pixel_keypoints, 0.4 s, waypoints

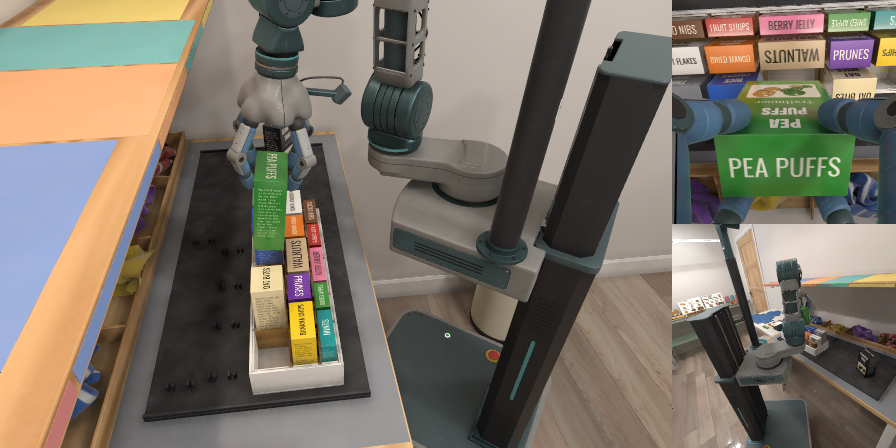R -103 -88 762, -12 79 60, -64 40 -65, 72, tips 0 -45 157, 46 0 157, 0 46 157, -46 0 157. Base. Camera 704, -1 -79 -62

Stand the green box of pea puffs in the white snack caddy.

R437318487449412483415437492t500513497i480500494m500479494r521500495 B500500500
